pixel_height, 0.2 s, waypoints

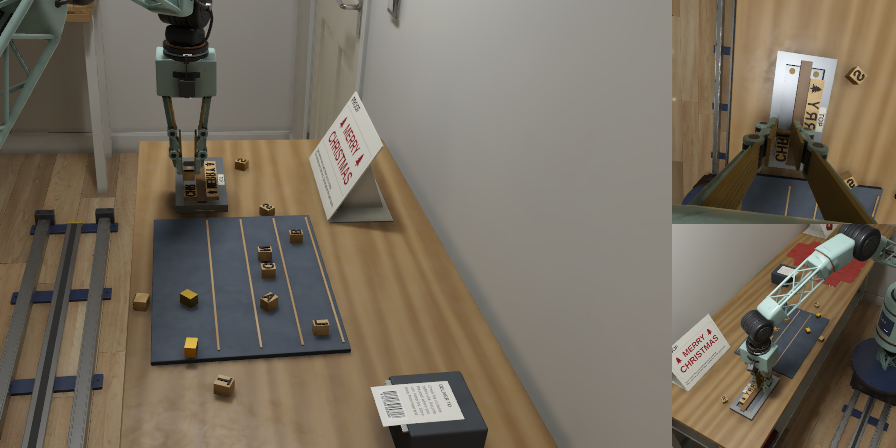R -263 746 1497, 0 100 0, 98 0 17, 24. Base. Camera 820, 4 51 86, 100 -7 0

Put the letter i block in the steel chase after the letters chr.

R188160074500500500490 B500500500
